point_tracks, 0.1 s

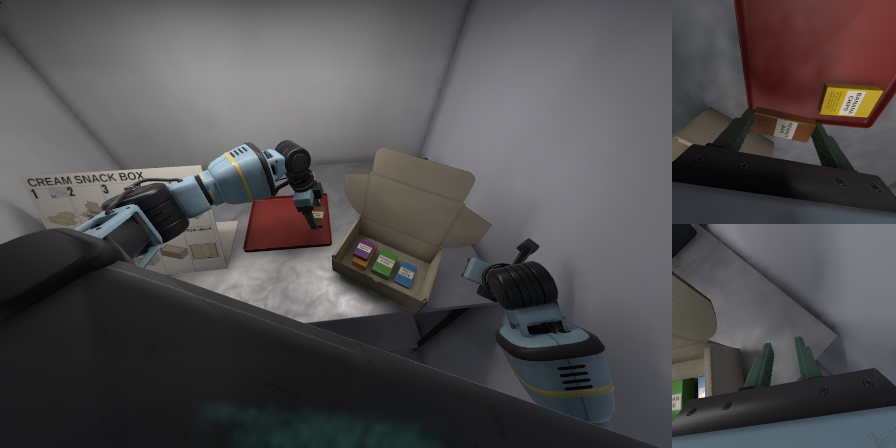R 368 130 572, 29 13 95, 87 37 -32, 30. L -64 -29 704, 21 64 74, 5 -76 65, 79. Base. Head 18 50. Camera 603, 0 -64 -77
0: (497.9, 279.0, 0.458)
1: (468.7, 269.7, 0.580)
2: (489.8, 278.5, 0.564)
10: (302.7, 184.5, 0.615)
11: (316.3, 202.7, 0.736)
12: (312.7, 226.0, 0.672)
base: (0.000, 0.000, 0.000)
head: (0.313, 0.871)

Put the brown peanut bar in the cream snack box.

0: (498.1, 279.0, 0.458)
1: (468.8, 269.6, 0.580)
2: (490.0, 278.4, 0.564)
10: (303.1, 176.9, 0.579)
11: (318.8, 198.9, 0.696)
12: (311.8, 221.3, 0.636)
head: (0.311, 0.871)
